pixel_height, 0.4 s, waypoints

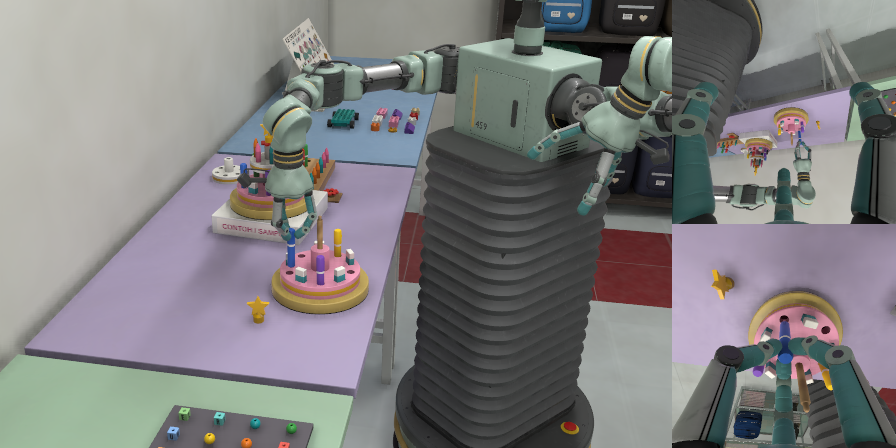R -91 683 1408, 0 100 0, 52 0 86, 11, tips 0 -11 146, 12 7 146, -13 7 145. L 415 489 1223, -37 91 21, -4 21 -98, 142, tips 0 82 147, 71 -41 147, -71 -41 147. Base. Camera 831, 0 43 90, 100 -1 0

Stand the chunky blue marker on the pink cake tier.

R286232147500500500489t500512493i485489490m516493491 L573179341500500500500 B500500500
